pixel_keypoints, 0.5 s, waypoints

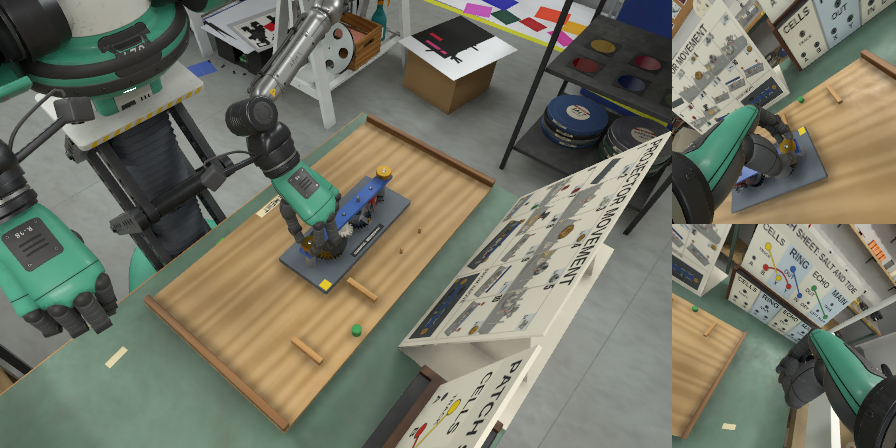R -248 90 511, -1 61 79, 71 56 -42, 0, tips 21 44 80, 17 48 124, 6 44 75, -10 40 66, -22 38 59. L -44 28 769, -1 61 79, -81 -47 35, 18, tips 17 -30 124, 25 -61 126, 6 -64 125, -9 -41 57, -21 -41 52. Base. Camera 724, 1 -61 -79

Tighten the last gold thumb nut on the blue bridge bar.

R219525501266614500275631500t500500500i500500500m500500500r500500500l500500501 L470449501473514501474532500t500471488i497516494m500514494r499498498l500500500 B500500500
